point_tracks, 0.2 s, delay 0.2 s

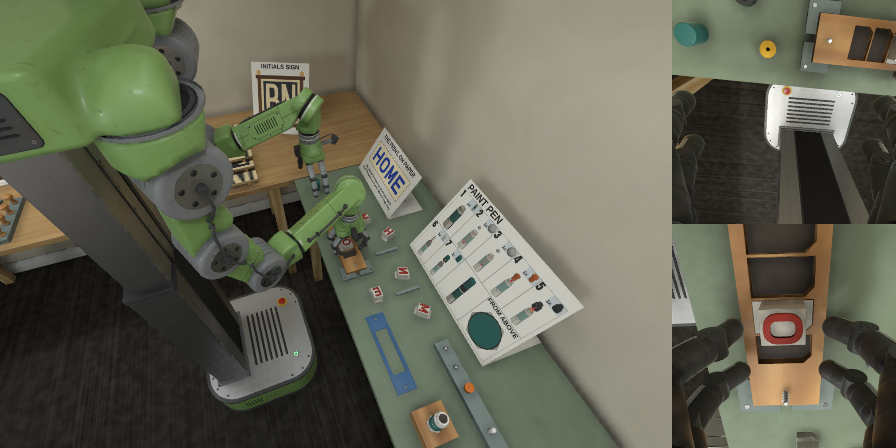R 41 70 1061, 2 63 78, 95 -26 19, 55, tips 18 -36 147, 18 35 147, -18 35 146, -18 -35 147. L -75 -152 1047, 1 63 78, 40 71 -58, 126, tips 18 71 147, 18 -71 147, -18 -71 147, -18 71 147. Base. Camera 920, -1 -63 -78
0: (348.0, 221.4, 0.968)
1: (336.7, 247.6, 1.054)
2: (358.1, 241.3, 1.068)
3: (0.018, -0.036, 0.147)
4: (0.018, 0.035, 0.147)
5: (-0.018, 0.035, 0.146)
6: (-0.018, -0.035, 0.147)
10: (309.2, 146.0, 0.954)
11: (320.3, 190.9, 1.005)
12: (304.2, 162.5, 1.089)
13: (0.018, 0.071, 0.147)
14: (0.018, -0.071, 0.147)
15: (-0.018, -0.071, 0.147)
16: (-0.018, 0.071, 0.147)
base: (0.000, 0.000, 0.000)

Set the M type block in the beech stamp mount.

0: (353.1, 224.6, 0.915)
1: (340.6, 252.0, 1.001)
2: (363.3, 245.3, 1.016)
3: (0.018, -0.037, 0.147)
4: (0.018, 0.036, 0.147)
5: (-0.018, 0.035, 0.147)
10: (326.0, 158.1, 0.984)
11: (342.3, 195.1, 1.052)
12: (312.6, 177.9, 1.104)
13: (0.018, 0.062, 0.148)
14: (0.018, -0.065, 0.148)
15: (-0.018, -0.065, 0.148)
16: (-0.018, 0.065, 0.148)
